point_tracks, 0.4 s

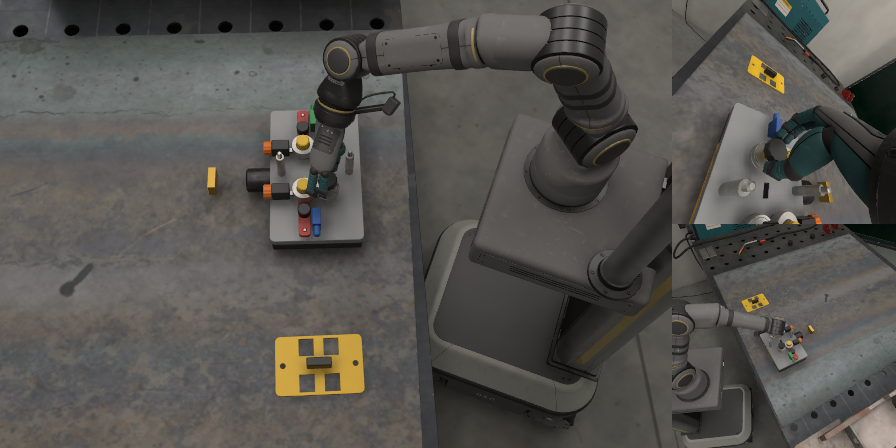R -14 -74 1261, 0 42 91, -43 82 -38, 37, tips 12 15 104, 20 64 105, 5 64 105. Base. Camera 1215, 1 -42 -91
0: (325.6, 139.7, 1.153)
1: (333.9, 164.3, 1.272)
2: (318.7, 191.8, 1.250)
3: (0.012, 0.015, 0.104)
4: (0.020, 0.064, 0.105)
5: (0.005, 0.064, 0.105)
base: (0.000, 0.000, 0.000)

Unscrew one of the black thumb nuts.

0: (327.2, 138.9, 1.153)
1: (343.7, 172.1, 1.266)
2: (311.3, 182.3, 1.257)
3: (0.012, 0.015, 0.105)
4: (0.020, 0.063, 0.105)
